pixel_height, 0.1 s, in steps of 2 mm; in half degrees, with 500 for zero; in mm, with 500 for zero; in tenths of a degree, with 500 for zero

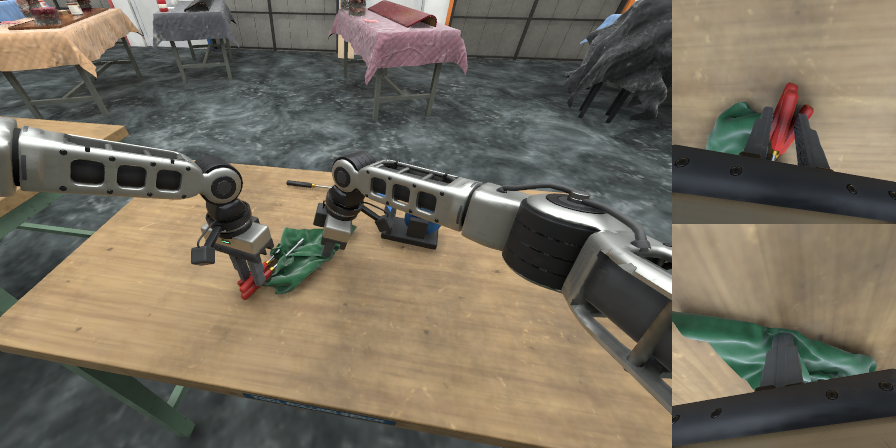R -19 460 415, -24 97 3, -10 1 -100, 0. L -162 444 334, 8 99 -9, -90 11 41, 26. Base. Camera 1326, 0 68 73, 100 0 0

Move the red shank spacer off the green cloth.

R327250431500500500501 L251275440 B500500500
